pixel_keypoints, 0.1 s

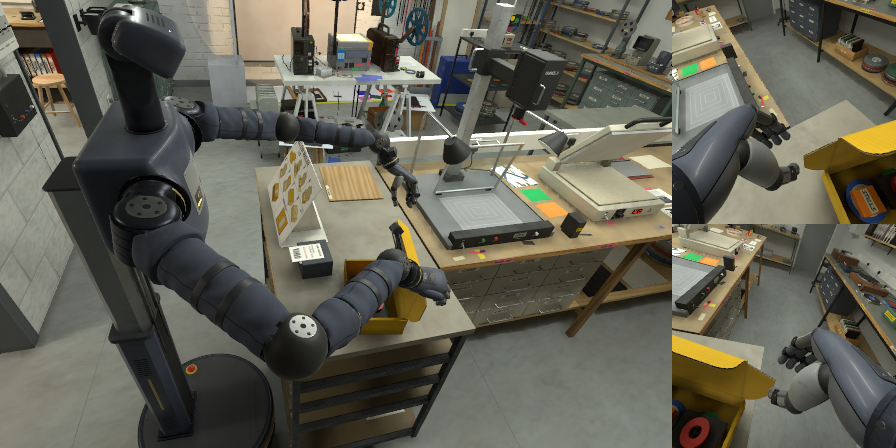R 227 166 959, 2 48 88, 100 -1 -1, 36, tips 15 22 124, 21 72 125, 4 73 125, -12 73 121, -27 75 109. L 230 -71 1272, -9 97 21, -98 -5 -17, 36, tips 15 -22 124, 21 -72 126, 4 -73 125, -13 -73 121, -28 -75 109. Base. Camera 1860, 8 -77 -63

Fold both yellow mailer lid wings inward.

R607586491581605493602607497t500500500i500499500m501500500r500500500l500500500 L570416500559468501571470499t500500500i500500500m500500500r500500500l500500500 B500500500
